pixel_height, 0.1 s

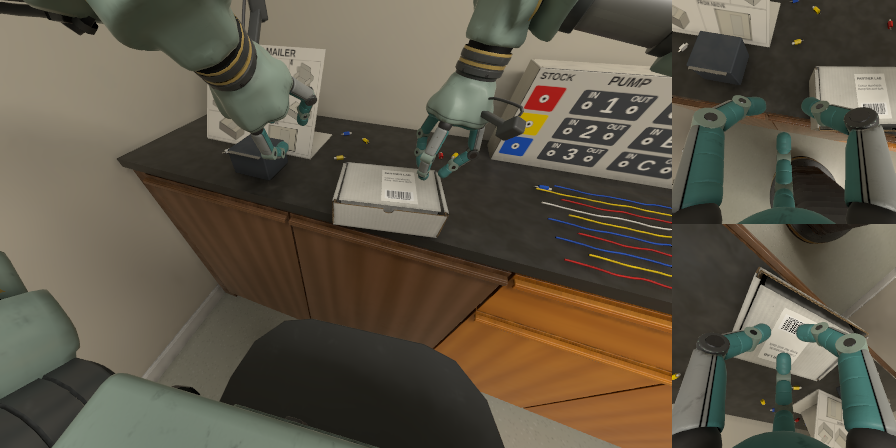R 176 227 365, -11 99 2, -98 -11 18, 33, tips 0 -25 147, 20 12 146, -22 12 147. L -85 154 371, 13 71 70, 91 -36 19, 44, tips 0 30 147, 26 -15 147, -26 -15 147. Base. Head 13 46. Camera 378, 0 72 69, 100 0 0

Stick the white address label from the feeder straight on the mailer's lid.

R470155184502500513506t500497500i504502500m498502500 L284126223500500500501t500500500i500500500m500500500 B500500500
